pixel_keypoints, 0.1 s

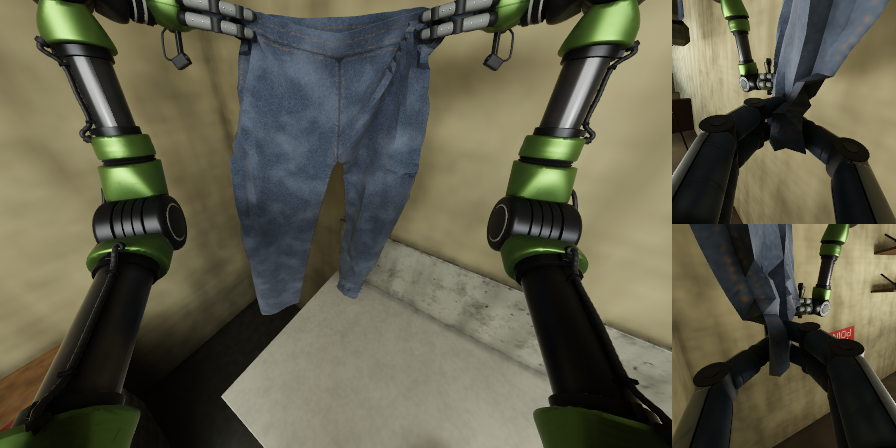R 159 -342 388, -98 8 18, -9 58 -81, 0, tips 0 -9 145, 12 4 147, -12 4 147. L -154 -343 387, 98 9 16, -8 -58 81, 0, tips 0 5 145, 12 -7 147, -12 -7 148. Base. Head 0 36. Camera 1021, 1 -81 -59

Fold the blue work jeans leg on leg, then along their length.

R673176490594203490597200489t500527484i500478488m500481489 L336172487415200489412198488t500474484i500523488m500523488 B509514519 E500501
